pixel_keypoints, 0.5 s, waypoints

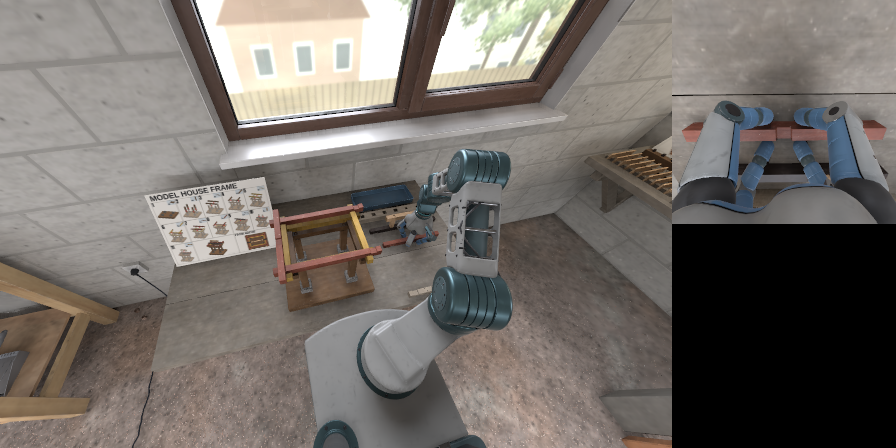R 330 61 979, 0 62 78, -85 -41 33, 45, tips 0 -33 157, 32 0 157, 0 32 157, -33 0 157. Base. Head -14 52. Camera 828, 0 -62 -78

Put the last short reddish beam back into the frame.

R582494500579523503569516497t500508500i491500500m500491500r507500500 B500500500 E500500
